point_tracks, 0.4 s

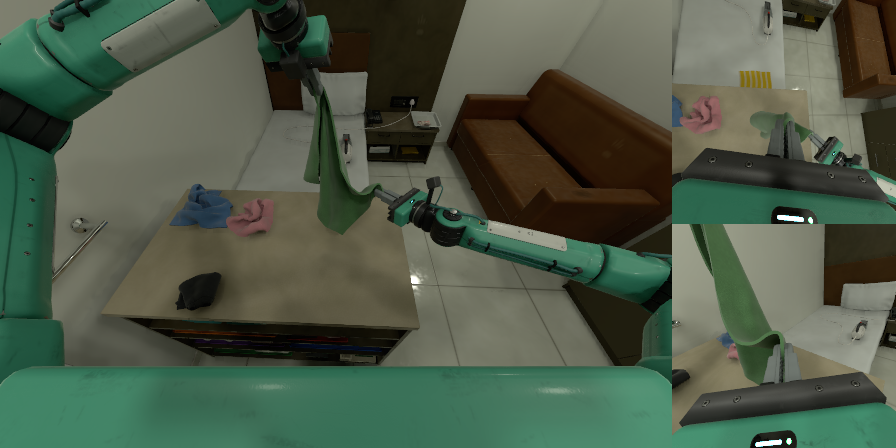R 128 -91 650, -65 -48 59, 75 -52 41, 4. L -42 -280 460, 24 13 96, 96 9 -25, 3. Base. Head 0 50. Camera 1506, 0 -64 -77
0: (414.7, 209.8, 0.579)
1: (376.3, 193.5, 0.645)
2: (381.8, 189.7, 0.655)
10: (288.5, 31.2, 0.345)
11: (319.6, 86.3, 0.457)
12: (309.2, 87.0, 0.463)
base: (0.000, 0.000, 0.000)
head: (0.000, 0.872)

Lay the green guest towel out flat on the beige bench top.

0: (424.5, 200.5, 0.569)
1: (382.0, 190.6, 0.636)
2: (387.2, 186.2, 0.648)
10: (274.4, 46.6, 0.368)
11: (311.0, 96.8, 0.476)
12: (303.2, 95.8, 0.484)
